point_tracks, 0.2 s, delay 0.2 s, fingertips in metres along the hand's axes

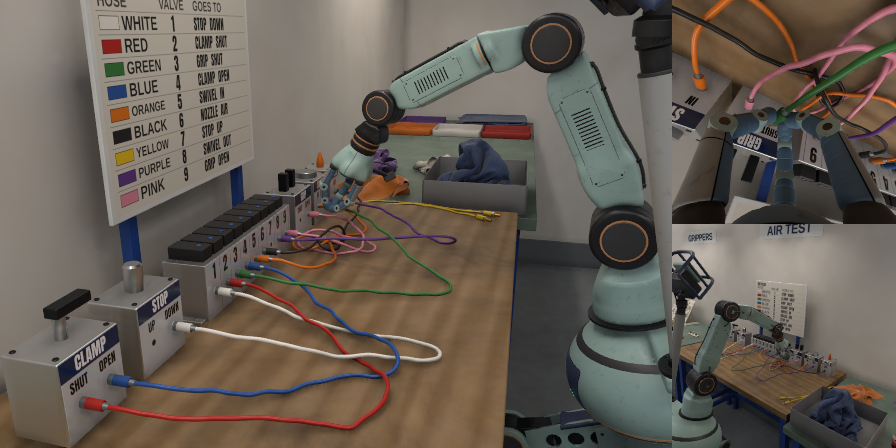R -9 -42 1371, -43 80 42, -34 29 -89, 5, tips 0 -18 145, 5 5 145, -5 4 145. Base. Camera 461, -1 -95 -30
0: (354.8, 159.6, 1.320)
1: (332.8, 202.9, 1.382)
2: (329.0, 205.8, 1.360)
3 thumb: (0.000, -0.018, 0.145)
4 index: (0.005, 0.005, 0.145)
5 middle: (-0.005, 0.004, 0.145)
base: (0.000, 0.000, 0.000)

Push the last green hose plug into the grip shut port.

0: (344.4, 174.4, 1.336)
1: (324.0, 215.6, 1.405)
2: (317.6, 221.7, 1.362)
3 thumb: (0.000, 0.006, 0.131)
4 index: (-0.023, -0.014, 0.118)
5 middle: (0.025, -0.014, 0.116)
